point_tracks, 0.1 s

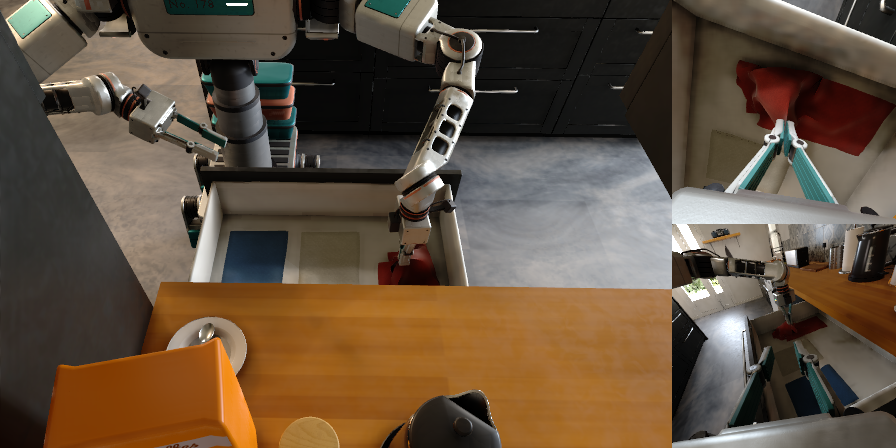R -277 -176 1121, 90 42 13, -27 75 -60, 36. L 167 83 1207, -1 63 78, 9 78 -62, 2. Camera 1791, 0 -63 -77
0: (163.5, 121.8, 1.106)
1: (218.3, 137.6, 1.138)
2: (207.9, 153.8, 1.104)
10: (409.3, 226.4, 1.113)
11: (403.9, 260.5, 1.200)
12: (402.3, 253.2, 1.213)

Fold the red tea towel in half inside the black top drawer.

0: (163.4, 121.7, 1.106)
1: (218.2, 137.4, 1.138)
2: (207.9, 153.7, 1.104)
10: (413.9, 238.1, 1.113)
11: (408.8, 271.4, 1.200)
12: (406.6, 264.7, 1.212)
